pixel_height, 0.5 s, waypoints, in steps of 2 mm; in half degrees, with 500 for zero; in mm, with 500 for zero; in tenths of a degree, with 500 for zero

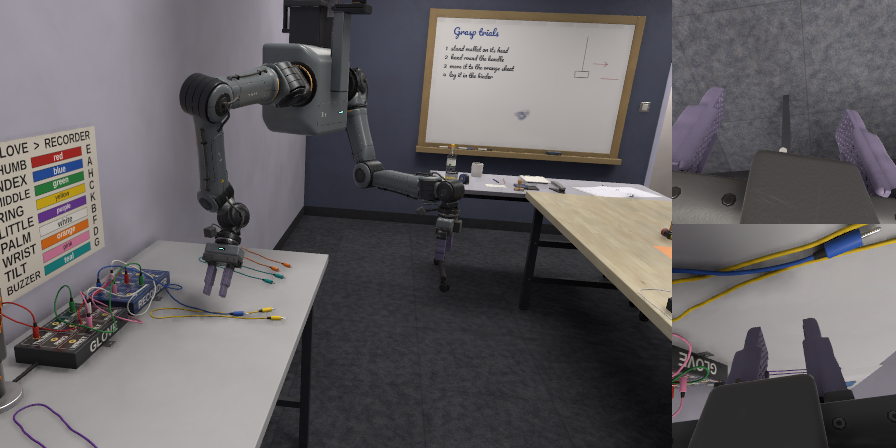R -286 563 1225, -12 80 -59, 98 1 -20, 32. L 382 561 1601, 0 100 0, -41 0 -91, 94. Base. Camera 1436, 1 29 96, 100 -5 0

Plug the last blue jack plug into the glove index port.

R222292435485433498500 L442251437
